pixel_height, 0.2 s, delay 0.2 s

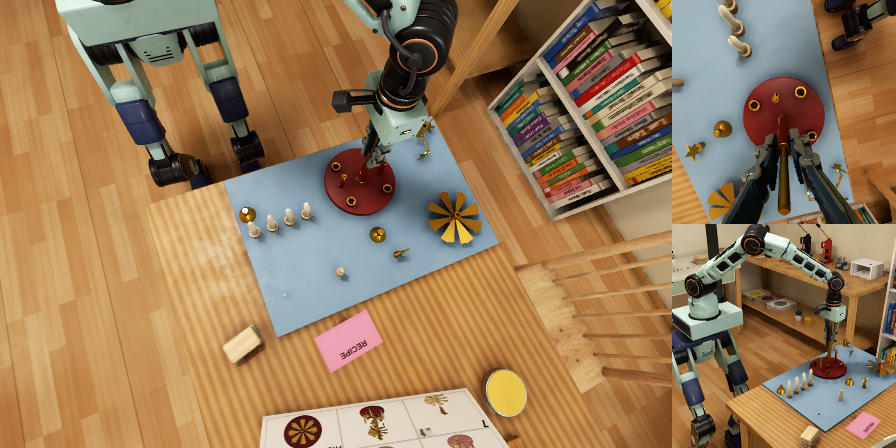R 129 551 306, 0 100 0, -37 0 93, 17. Base. Camera 701, 10 96 28, 99 -10 0

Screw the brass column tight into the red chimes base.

R371153151500599501483 B500500500
